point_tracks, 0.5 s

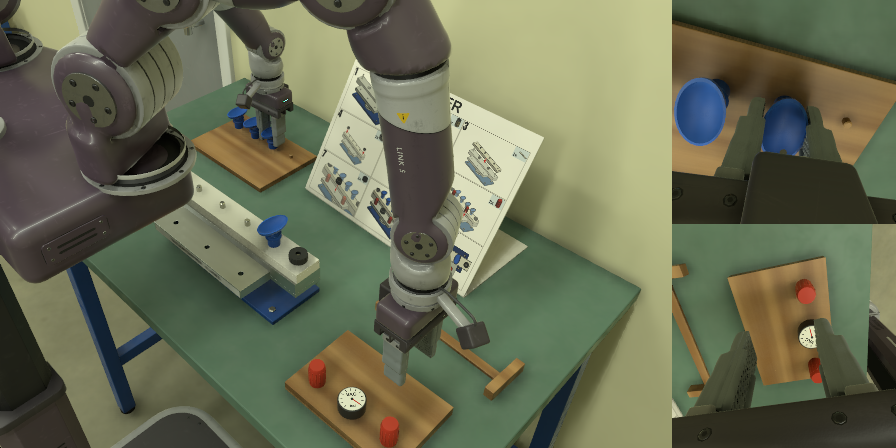R 94 170 821, 0 76 66, -70 47 -54, 50. L -142 -195 1444, 0 76 65, 76 42 -49, 33. Base. Camera 838, 0 -76 -65
0: (417.5, 292.2, 0.742)
1: (426.8, 341.7, 0.840)
2: (391.5, 373.9, 0.802)
10: (267.5, 86.8, 1.365)
11: (279.6, 139.4, 1.431)
12: (262.6, 130.9, 1.457)
base: (0.000, 0.000, 0.000)

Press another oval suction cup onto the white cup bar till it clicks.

0: (417.6, 292.0, 0.743)
1: (426.9, 341.5, 0.840)
2: (391.6, 373.7, 0.802)
10: (266.5, 77.4, 1.344)
11: (277.8, 130.7, 1.412)
12: (262.8, 123.3, 1.434)
